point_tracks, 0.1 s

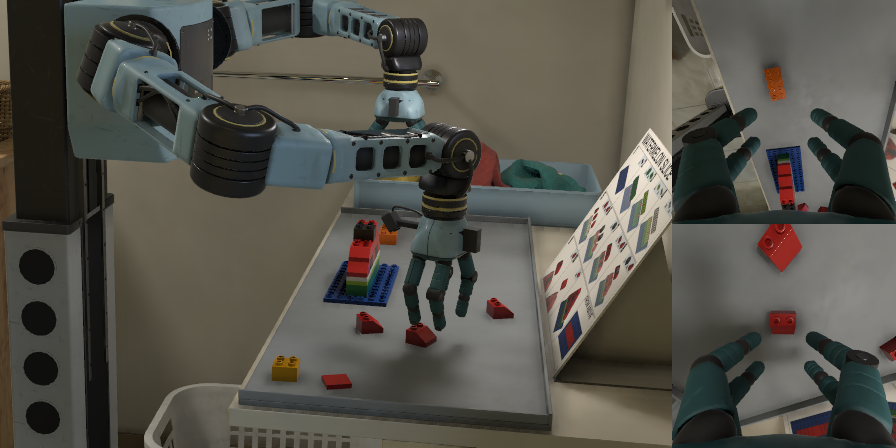R 139 117 1514, -3 97 26, 54 -20 82, 45, tips 19 -31 131, 19 31 131, -19 31 131, -19 -31 131. L 107 -105 1965, -3 97 26, 95 10 -28, 55, tips 19 35 131, 19 -36 131, -19 -35 131, -19 36 131. Base. Camera 559, 3 -97 -26
0: (442.3, 224.0, 1.484)
1: (426.1, 316.2, 1.488)
2: (448.6, 303.4, 1.541)
3: (0.019, -0.031, 0.131)
4: (0.019, 0.031, 0.131)
5: (-0.019, 0.031, 0.131)
6: (-0.019, -0.031, 0.131)
10: (398.9, 95.3, 1.935)
11: (416.9, 165.2, 1.955)
12: (375.6, 161.6, 1.976)
13: (0.019, 0.035, 0.131)
14: (0.019, -0.036, 0.131)
15: (-0.019, -0.035, 0.131)
16: (-0.019, 0.036, 0.131)
base: (0.000, 0.000, 0.000)

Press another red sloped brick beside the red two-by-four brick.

0: (439.8, 229.1, 1.486)
1: (423.2, 321.1, 1.490)
2: (446.4, 308.2, 1.544)
5: (-0.019, 0.031, 0.132)
10: (398.9, 95.3, 1.935)
11: (417.0, 165.2, 1.955)
12: (375.4, 161.6, 1.976)
16: (-0.019, 0.035, 0.131)
